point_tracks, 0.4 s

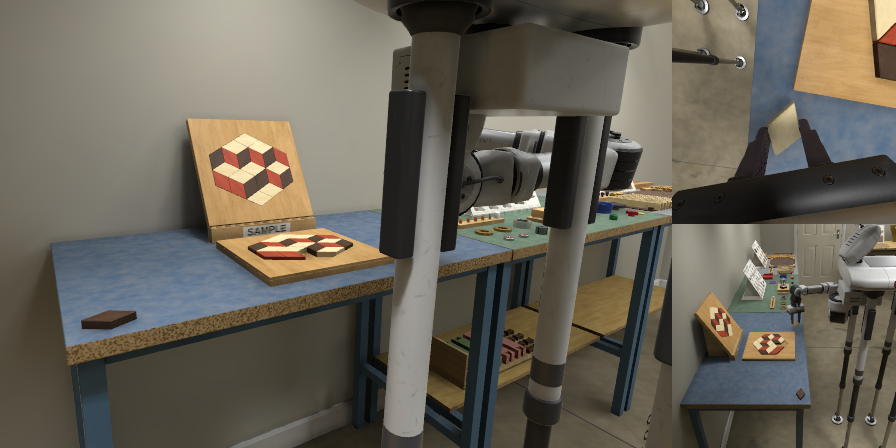R 174 13 1006, -2 98 22, -83 -14 53, 37. Base. Camera 300, 2 -98 -21
0: (414.6, 176.3, 0.980)
1: (423.2, 230.6, 0.991)
2: (400.0, 227.0, 1.021)
base: (0.000, 0.000, 0.000)

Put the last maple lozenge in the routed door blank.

0: (372.6, 172.7, 0.955)
1: (380.1, 228.1, 0.969)
2: (360.9, 225.3, 0.992)
